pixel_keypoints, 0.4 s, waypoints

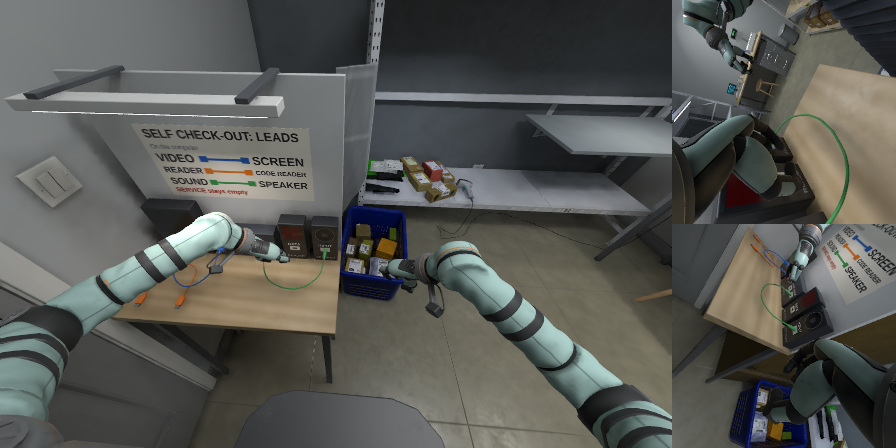R 153 151 592, 8 62 78, -79 -44 43, 15, tips 15 20 90, 14 58 92, 5 36 62. L -172 107 665, 3 43 90, -100 -6 5, 11, tips 14 -23 90, 14 -56 92, 5 -36 62. Base. Camera 655, 0 -70 -71

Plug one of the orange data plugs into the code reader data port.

R565553497564591501555583495t500500500m500500499 L357546458373569459388570460t499504500i499497500m500500499 B500500500
